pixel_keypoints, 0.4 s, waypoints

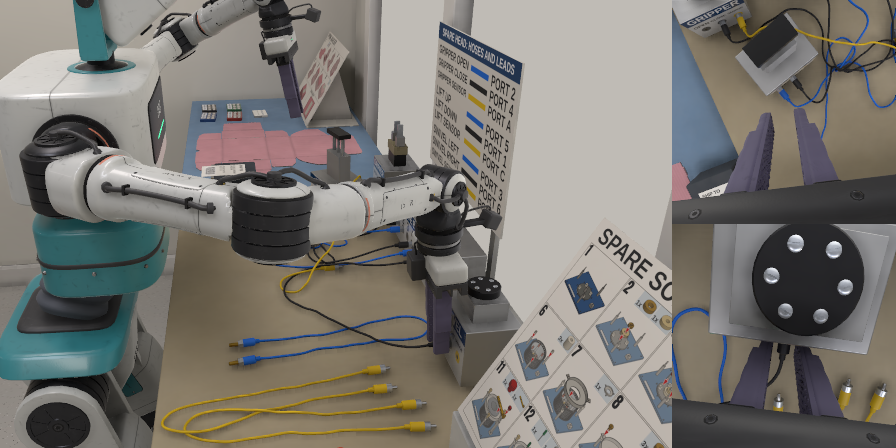R 161 182 1030, 6 90 44, 16 42 -89, 23. L -89 -253 1452, 19 89 41, -9 43 -90, 23. Base. Camera 1497, 1 -90 -43

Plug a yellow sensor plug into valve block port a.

R576528439573621444582644443 L447298459458384462457375463
